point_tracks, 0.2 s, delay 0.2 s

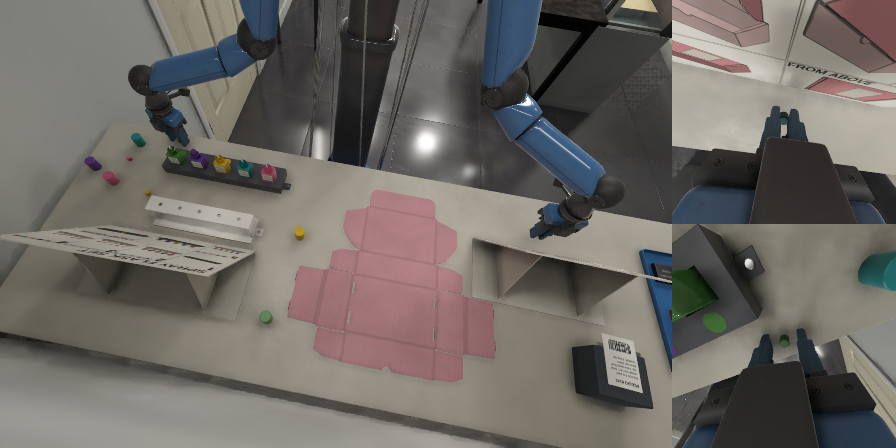R -514 -279 1010, -6 44 90, -90 -40 14, 36. L 583 26 888, -6 43 90, -98 -18 3, 13. Base. Camera 827, 6 -44 -90
0: (161.8, 109.8, 0.903)
1: (185.4, 141.0, 1.006)
2: (171.1, 134.8, 1.014)
10: (567.9, 212.8, 0.780)
11: (531.4, 231.1, 0.888)
12: (543.0, 233.2, 0.887)
base: (0.000, 0.000, 0.000)

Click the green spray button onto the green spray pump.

0: (161.7, 109.9, 0.902)
1: (181.6, 139.4, 1.008)
2: (174.7, 136.4, 1.012)
10: (567.9, 212.8, 0.780)
11: (532.5, 231.3, 0.888)
12: (541.9, 233.0, 0.887)
